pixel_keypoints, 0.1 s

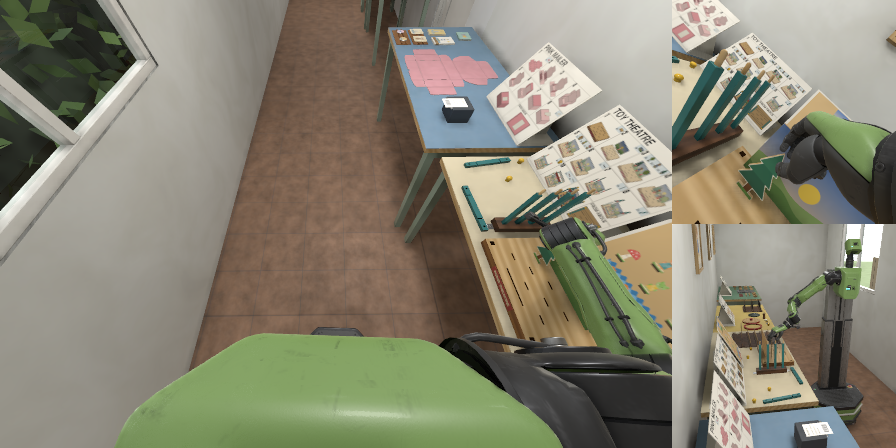R 663 63 653, 33 48 81, 89 -43 -11, 18, tips 16 43 123, 21 78 125, 4 74 126, -9 33 67. Base. Camera 1547, 0 -51 -86

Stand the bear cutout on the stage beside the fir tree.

R749501495718535496734524495t500499500i500500500m500500500r500500500
